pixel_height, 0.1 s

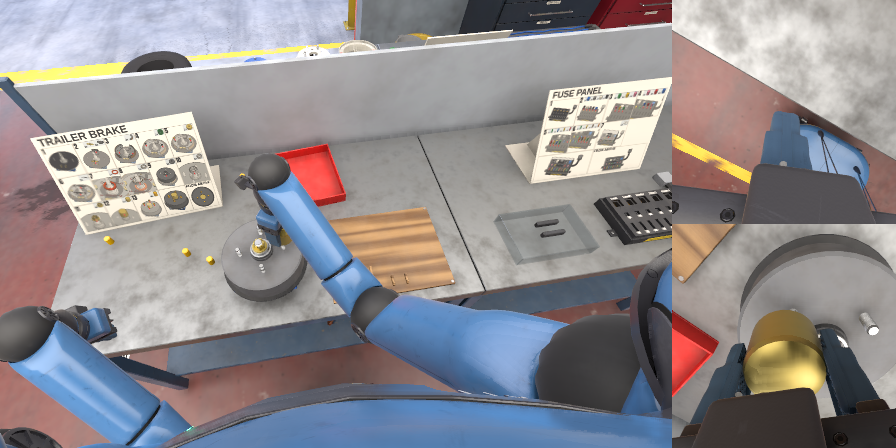R -134 665 409, -5 100 7, -36 5 -93, 59. L -476 682 169, -14 96 24, 87 0 50, 0. Base. Camera 850, 0 84 54, 100 0 0

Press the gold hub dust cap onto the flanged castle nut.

R261231194496500498485 L107331167 B500500500
